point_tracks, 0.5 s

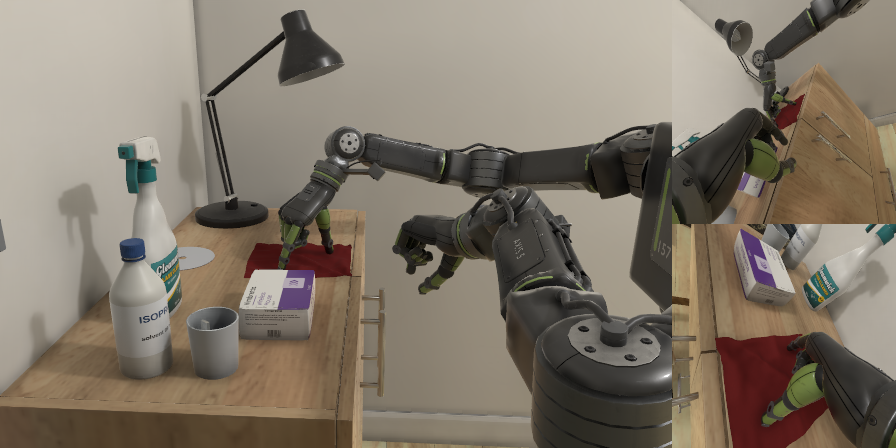R -55 62 1061, -4 94 35, -71 22 -66, 73, tips 14 -13 123, 15 106 123, 6 43 74, -10 40 66, -21 39 59. L 121 76 829, -32 75 58, 37 66 -66, 12, tips 15 -28 124, 15 -66 125, 6 -43 74, -10 -41 66, -21 -39 60. Camera 405, 0 -95 -32
0: (306.6, 194.7, 1.019)
1: (323.6, 249.7, 1.092)
2: (286.3, 262.7, 1.030)
3: (0.014, -0.013, 0.123)
4: (0.015, 0.106, 0.123)
5: (0.006, 0.043, 0.074)
6: (-0.010, 0.040, 0.066)
7: (-0.021, 0.039, 0.059)
10: (453.7, 212.2, 0.760)
11: (422.8, 282.9, 0.819)
12: (412.7, 267.2, 0.840)
13: (0.015, -0.028, 0.124)
14: (0.015, -0.066, 0.125)
15: (0.006, -0.043, 0.074)
16: (-0.010, -0.041, 0.066)
17: (-0.021, -0.039, 0.060)

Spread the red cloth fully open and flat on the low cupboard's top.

0: (320.3, 196.8, 1.017)
1: (336.5, 252.4, 1.088)
2: (299.8, 264.4, 1.030)
3: (0.016, -0.011, 0.123)
4: (0.015, 0.105, 0.123)
5: (0.006, 0.043, 0.073)
10: (453.5, 212.3, 0.760)
11: (422.6, 283.1, 0.819)
12: (412.5, 267.3, 0.840)
16: (-0.010, -0.041, 0.065)
